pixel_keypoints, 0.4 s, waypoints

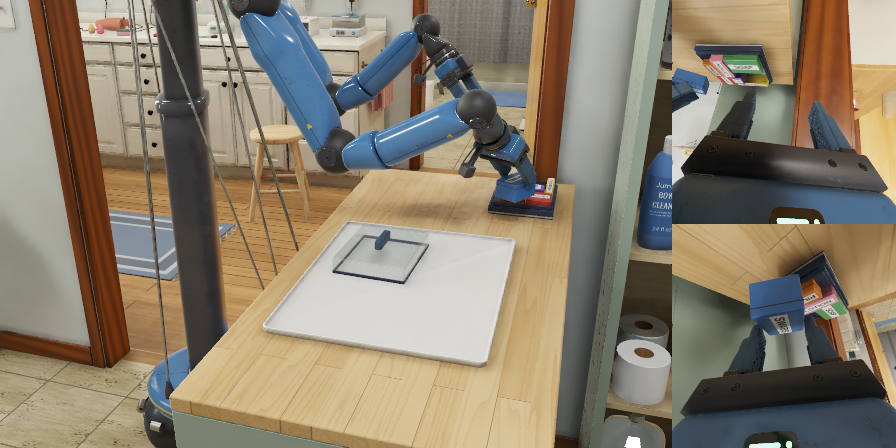R 384 -107 1512, 52 50 69, -66 -28 70, 52. L 347 -302 1780, 55 83 -3, 55 -34 77, 70. Base. Camera 611, -2 -92 -39

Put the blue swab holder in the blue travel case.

R695353568709397587684394566 L610259500 B500500500
